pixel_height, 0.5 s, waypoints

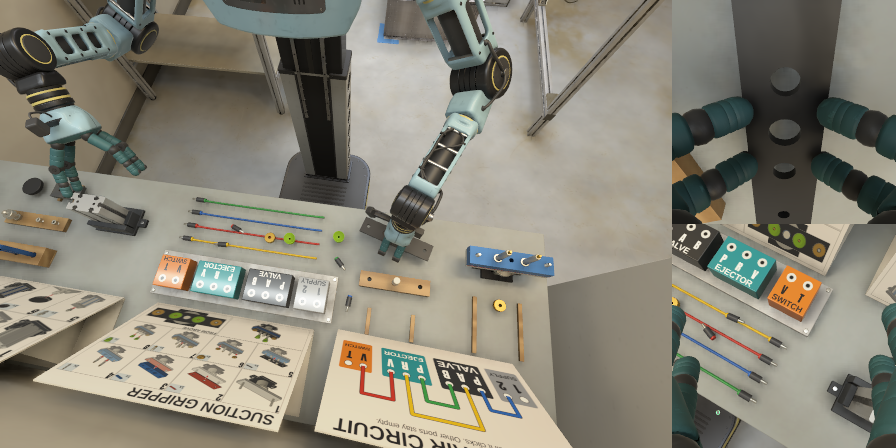R -484 517 292, 23 74 -63, -94 0 -34, 112, tips 19 -66 131, 19 66 131, -19 66 131, -19 -66 131. L 130 772 233, 0 100 0, 44 0 90, 31, tips 19 24 109, 19 -23 109, -19 -23 109, -19 24 109. Base. Camera 803, -4 94 34, 100 4 0

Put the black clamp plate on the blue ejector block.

R103177286t500500500i500500500m500500500r500500500 L398236050500499500485t500493496i500510494m500510494r500489494 B500500500
